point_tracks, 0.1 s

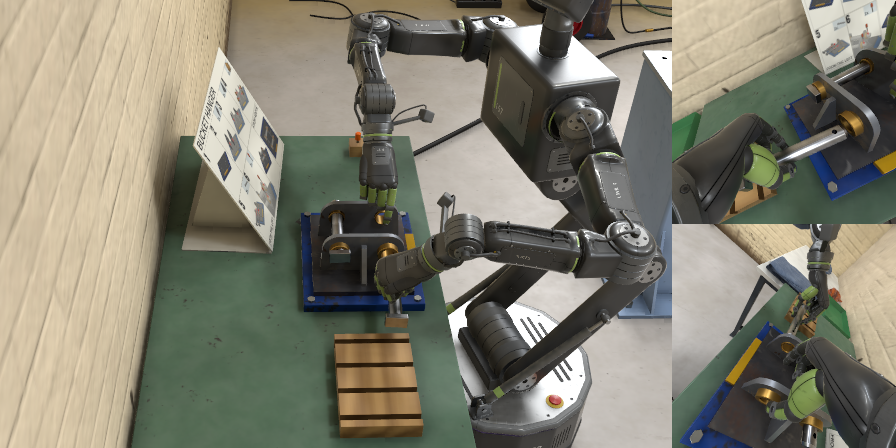R 99 -33 1861, -3 80 60, 6 61 -79, 41, tips 15 8 124, 15 85 126, 6 44 74, -10 40 66, -22 39 60. L 109 127 1703, -3 60 80, 100 0 3, 9, tips 15 -29 124, 16 -63 126, 6 -45 63, -10 -43 56, -22 -42 51. Base. Camera 2072, 3 -79 -61
0: (386.7, 158.4, 1.788)
1: (381.5, 198.5, 1.885)
2: (384.7, 216.1, 1.837)
3: (0.015, 0.008, 0.124)
4: (0.015, 0.085, 0.126)
5: (0.006, 0.044, 0.074)
6: (-0.010, 0.040, 0.066)
7: (-0.022, 0.039, 0.060)
10: (398.1, 254.1, 1.607)
11: (400.6, 290.3, 1.703)
12: (385.1, 290.3, 1.702)
13: (0.015, -0.029, 0.124)
14: (0.016, -0.063, 0.126)
15: (0.006, -0.045, 0.063)
16: (-0.010, -0.043, 0.056)
17: (-0.022, -0.042, 0.051)
base: (0.000, 0.000, 0.000)

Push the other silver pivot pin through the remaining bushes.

0: (386.9, 158.2, 1.788)
1: (381.6, 198.3, 1.885)
2: (384.8, 215.9, 1.837)
4: (0.015, 0.086, 0.126)
5: (0.006, 0.043, 0.074)
7: (-0.021, 0.039, 0.059)
10: (397.2, 252.5, 1.606)
11: (397.9, 288.8, 1.702)
12: (387.3, 289.0, 1.702)
13: (0.019, -0.050, 0.117)
14: (0.019, -0.041, 0.118)
16: (-0.010, -0.044, 0.055)
